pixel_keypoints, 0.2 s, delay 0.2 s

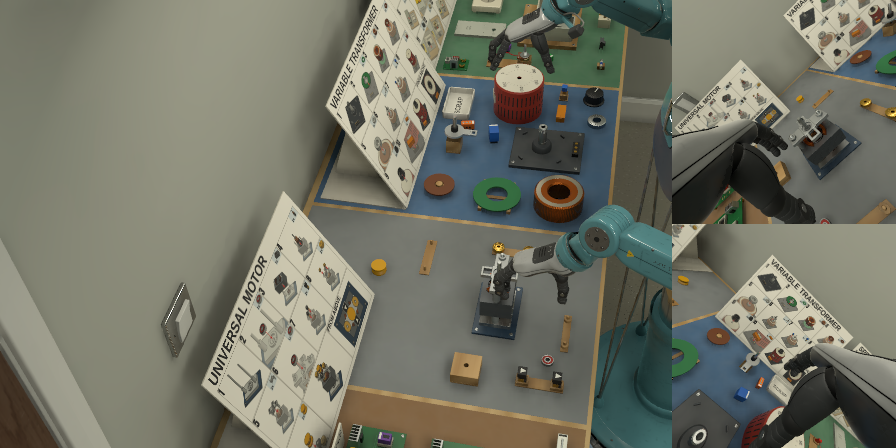R 390 -331 1969, 10 69 72, -96 -12 25, 96, tips 15 -12 123, 21 106 124, 4 106 125. L 342 120 1623, 10 68 72, 96 12 -25, 81, tips 15 1 125, 24 -95 126, 6 -95 126. Base. Camera 2280, -10 -69 -72

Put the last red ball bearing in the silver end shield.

R686192500711267500656260500 L715602515741673514680660514t500501500i500500500m500500500 B500500500
